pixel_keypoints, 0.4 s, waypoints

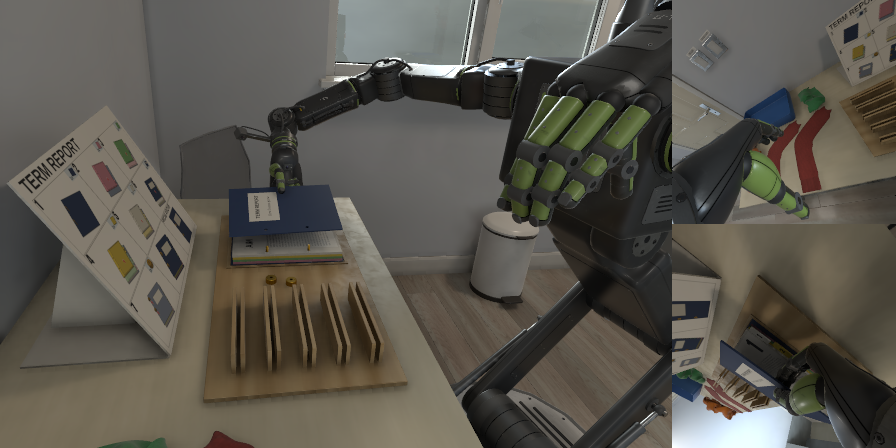R -118 -65 1006, 17 42 -89, -7 91 42, 0, tips 15 38 124, 23 52 125, 7 51 125, -10 43 56, -22 42 51. L 189 -26 373, -6 90 43, 92 -12 38, 96, tips 15 12 123, 21 -106 124, 4 -106 125, -13 -107 122, -28 -104 102. Base. Camera 466, 6 -90 -43

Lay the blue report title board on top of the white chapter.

R442427497446449497446462497t502514495i499494498m499493497r500499500l501499501 L780210500 B500500500
